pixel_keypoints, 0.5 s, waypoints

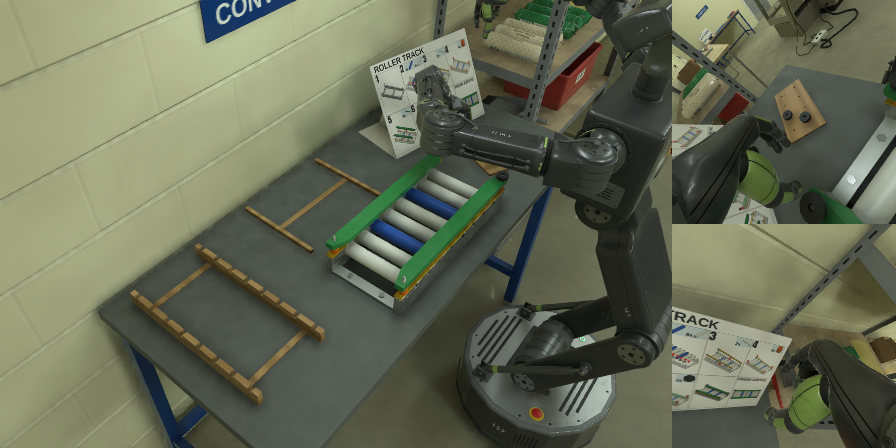R 440 -589 1758, 0 72 70, -18 -68 71, 34, tips 15 13 124, 15 81 126, 6 44 74, -10 40 66, -21 39 60. L 347 -269 1715, 0 72 69, -87 33 -35, 46, tips 15 -16 125, 24 -77 125, 6 -78 125, -10 -41 65, -21 -39 59. Base. Camera 1156, 0 -72 -70

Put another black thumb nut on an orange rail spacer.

R651151501646213502640203499t500500500i500500500m500500499r500500499l500500500 L655310548645369540651352551t500501500i500500500m500500500r500501501l500501500 B500500500
